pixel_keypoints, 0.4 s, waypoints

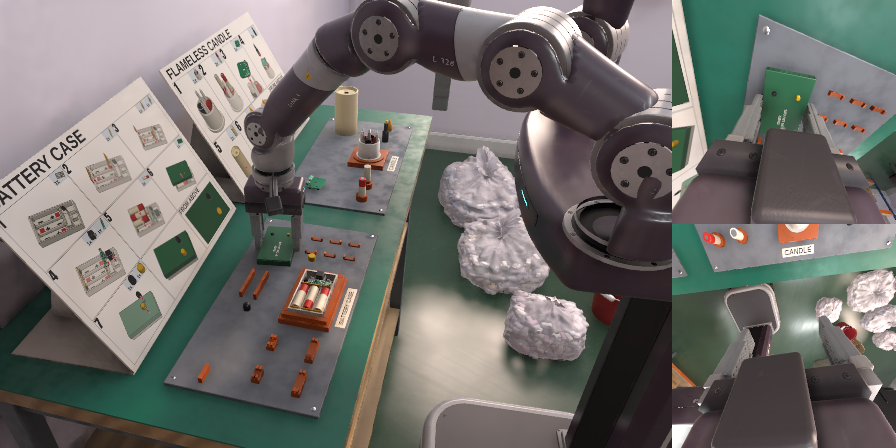R 207 -257 1095, 0 82 57, 18 -56 81, 94. L -102 30 991, 0 82 58, 100 6 -8, 58. Camera 1418, 0 -82 -58

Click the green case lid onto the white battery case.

R610212500602321500604289500 L439414473461506476424502475
